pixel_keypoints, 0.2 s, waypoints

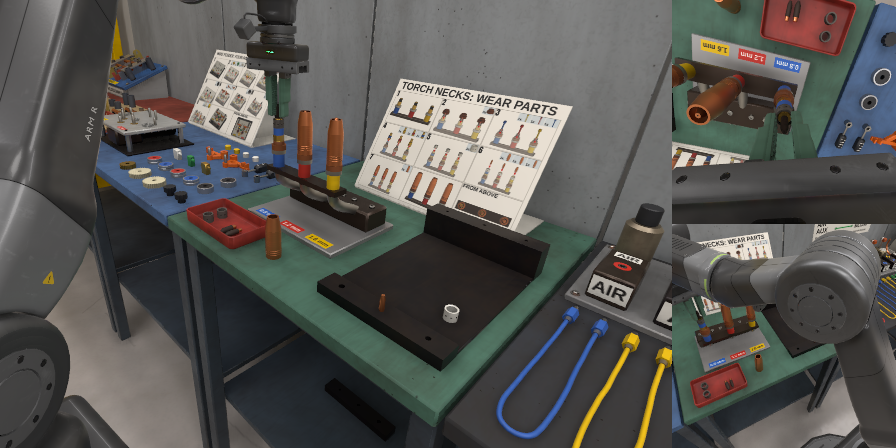R -114 -225 813, -5 90 44, -89 -24 38, 15. Base. Camera 390, 5 -89 -45

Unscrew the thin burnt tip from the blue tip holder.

R441230500446331493437326507 B500500500
